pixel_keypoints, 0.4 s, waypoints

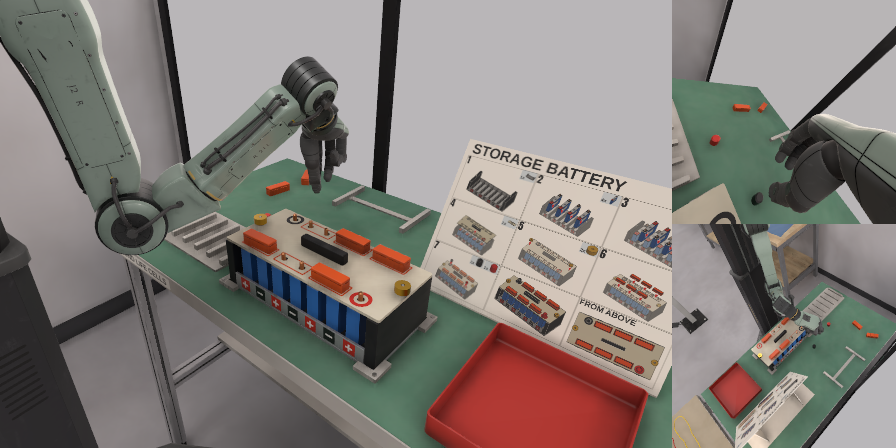R -34 -95 945, 0 83 56, 21 -55 81, 31, tips 19 31 149, 31 81 150, 8 81 150, -13 48 80. Base. Camera 1414, 2 -87 -49

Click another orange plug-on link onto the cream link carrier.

R458319645462400632457386632t500499500i500501500m500502500r500500500 B500500500
